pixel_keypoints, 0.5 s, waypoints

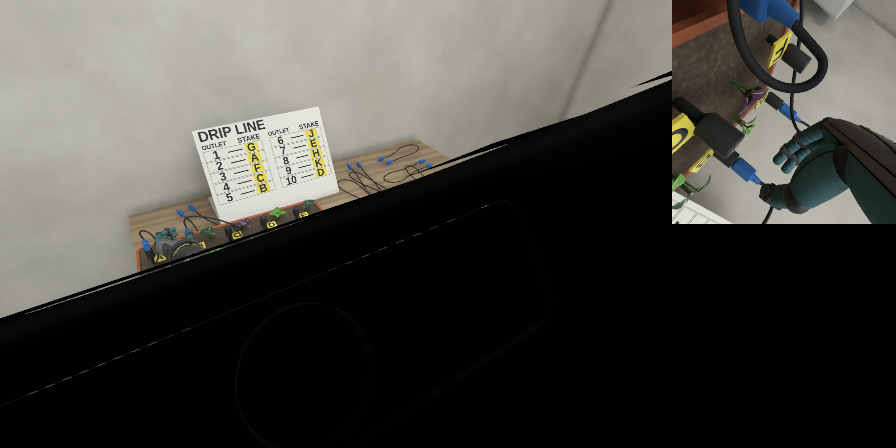R -363 23 835, -4 -45 89, -100 3 -3, 23, tips 13 22 104, 18 57 105, 4 57 105. Base. Camera 1544, 0 -78 -63

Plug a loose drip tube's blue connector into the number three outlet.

R305564315341514341323515341t500500500i500500500m501500500 B500500500
